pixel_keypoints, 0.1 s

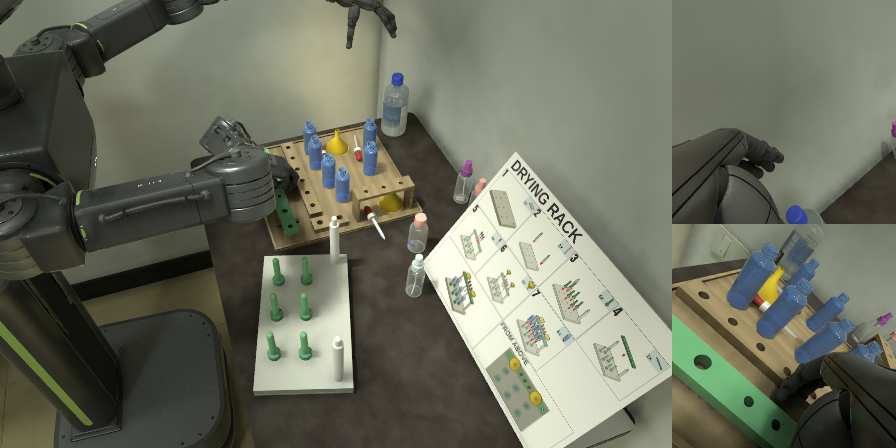R -137 -84 1208, 1 67 75, 95 -24 20, 46, tips 12 10 105, 20 69 105, 5 69 105, -8 34 55, -18 32 50. L 76 -406 1156, 21 81 55, -97 24 2, 81, tips 13 10 103, 18 -89 104, 3 -90 105, -11 -90 102, -24 -88 86. Base. Camera 875, -1 -67 -75

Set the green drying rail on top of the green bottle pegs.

R434384502428450502453441501t500500500i500500500m500499500r500500500l500500500 L523141500 B500500500
